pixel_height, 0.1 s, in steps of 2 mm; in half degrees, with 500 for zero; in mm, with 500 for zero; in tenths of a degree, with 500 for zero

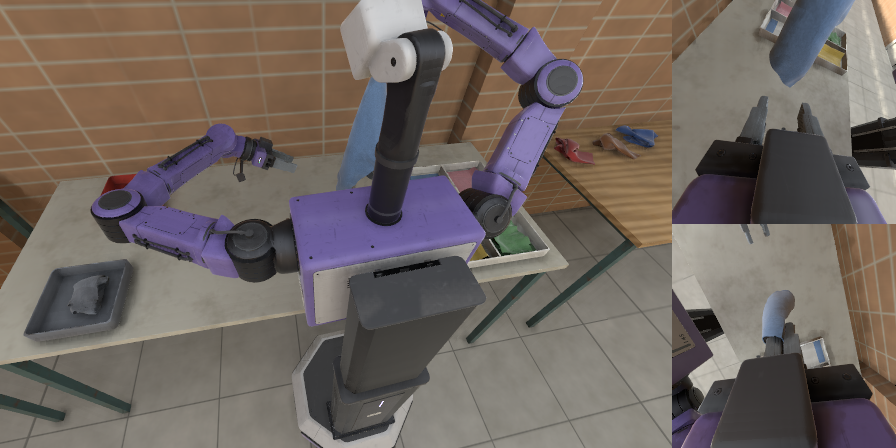R 126 364 818, -34 94 5, -3 -6 100, 6. L -125 623 779, 84 50 19, 31 -17 -93, 44. Base. Camera 1667, 2 76 65, 100 -3 0

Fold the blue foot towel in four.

R379077651500500500501 L290168511511515493500 B500500500
